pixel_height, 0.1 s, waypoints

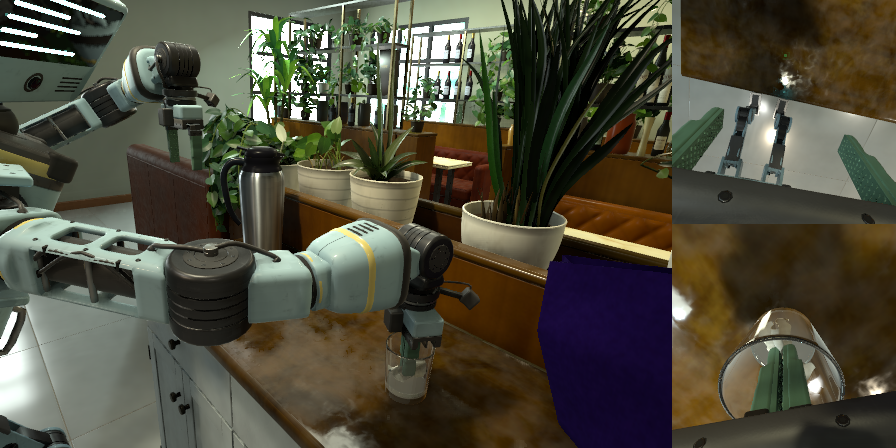R 137 425 562, 0 100 1, 20 1 -98, 2. L -333 152 893, 0 100 0, 68 0 -74, 110. Camera 476, 1 31 95, 100 -4 0

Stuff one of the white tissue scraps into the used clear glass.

R407367046500500500518 L184160324
